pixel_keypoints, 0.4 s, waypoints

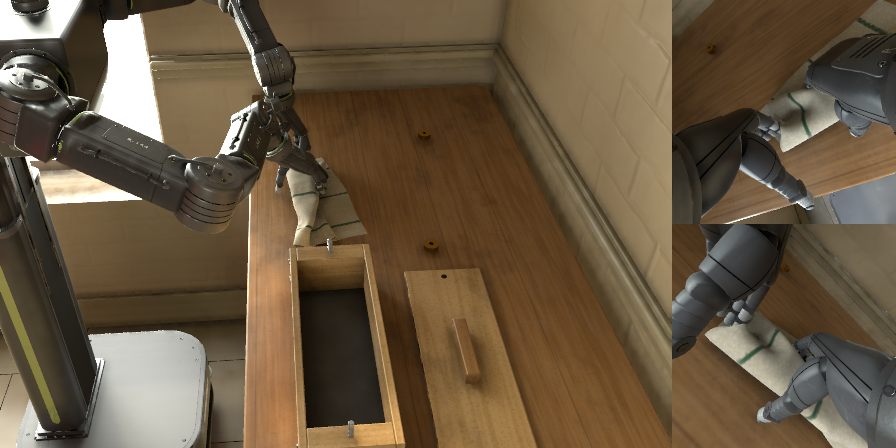R -78 -78 1511, -8 75 66, 96 -11 24, 72, tips 12 -3 105, 17 82 105, 3 82 105, -11 82 102, -23 82 89. L -119 -149 1556, -44 80 41, -84 -20 -50, 81, tips 13 11 103, 17 -83 106, 3 -90 105, -10 -90 102, -23 -87 86. Base. Camera 893, 0 -78 -62

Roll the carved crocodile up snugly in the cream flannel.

R466374499443446499482441499t500503501i500497500m500498501r500495500l500496502 L468321507425383506464401506t500500500i501500500m500500500r500500501l500499500 B500500500
